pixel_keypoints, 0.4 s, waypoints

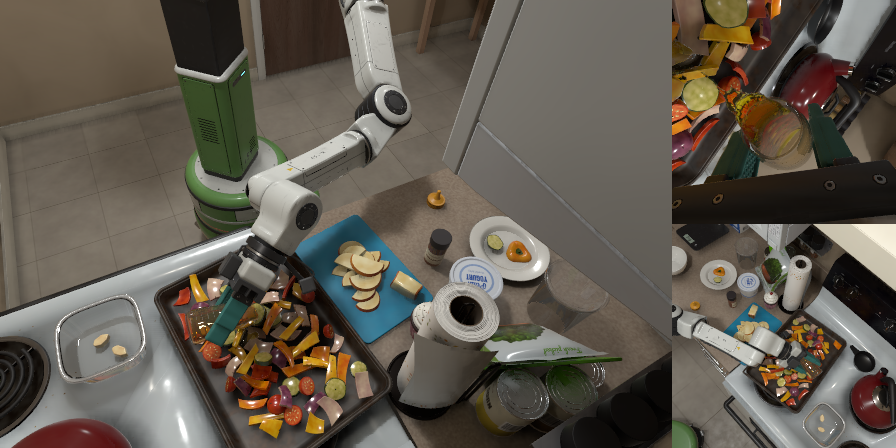R -187 164 676, -53 85 -8, 32 11 -94, 49. Camera 1682, 5 -61 -79

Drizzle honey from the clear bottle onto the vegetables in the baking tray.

R439539524396626515400642531
